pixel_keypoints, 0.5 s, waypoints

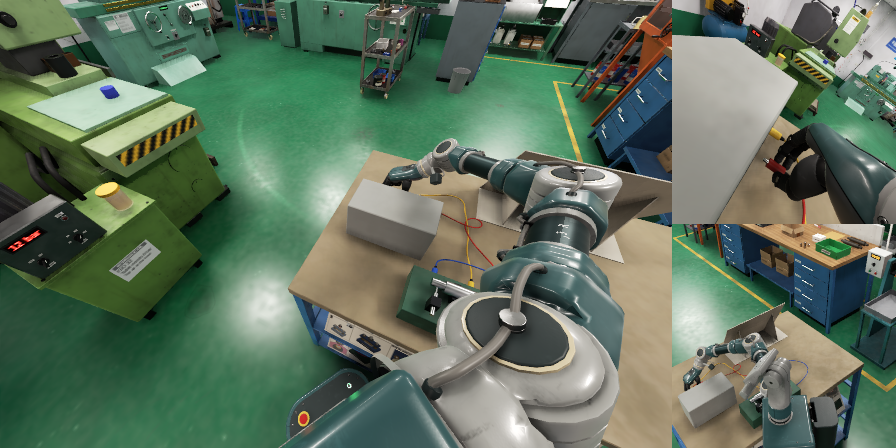R 196 -95 791, -14 66 74, -92 -37 16, 9, tips 15 34 124, 24 59 125, 6 58 125, -10 43 56, -22 42 51. Base. Head -30 52. Camera 617, 0 -61 -79

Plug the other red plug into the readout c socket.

R565418494556462495551459493t500515495i499494498m500491496r500500500l501500501 E501500
